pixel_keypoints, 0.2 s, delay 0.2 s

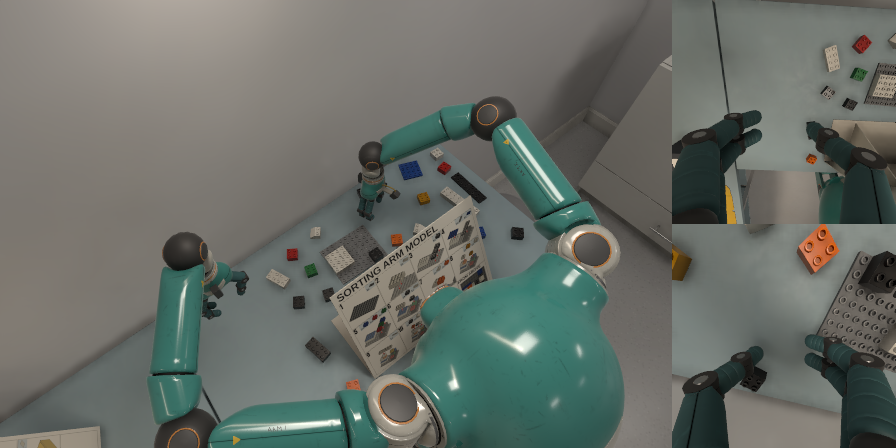R 113 -53 1269, 9 51 85, -54 75 -39, 45, tips 0 -32 145, 12 31 146, -12 31 146. L -242 168 939, 9 51 86, 80 -55 24, 49, tips 0 34 145, 12 -32 146, -12 -32 146. Base. Camera 1932, -9 -51 -86

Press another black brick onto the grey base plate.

R531420514539448509525463518t500500500i500499500m500500500 L372579500405596501377625499t500500500i500500500m500500500
